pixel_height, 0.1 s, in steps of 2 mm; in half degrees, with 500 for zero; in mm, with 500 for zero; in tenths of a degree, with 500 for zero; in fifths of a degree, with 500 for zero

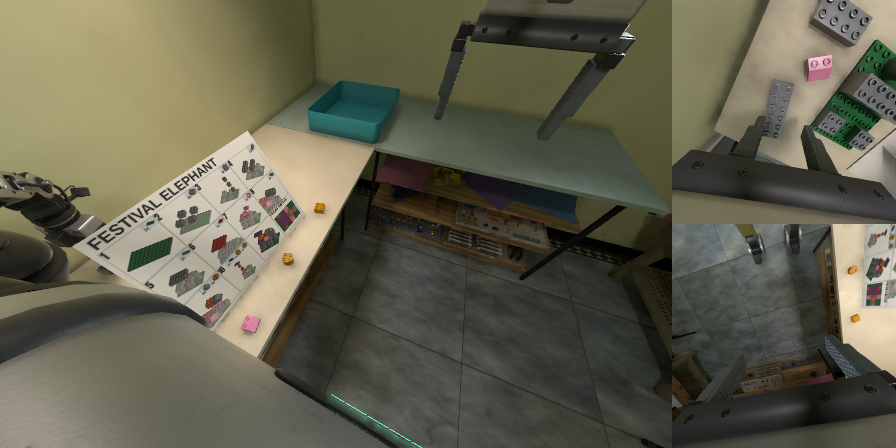R 193 127 279, 0 100 0, -91 0 42, 110. L -617 505 332, 0 100 0, 100 0 -8, 50. Base. Head 25 50. Camera 1346, 0 77 64, 100 0 0

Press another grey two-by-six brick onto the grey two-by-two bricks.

R491116609 L105249420500500500500 B500500500
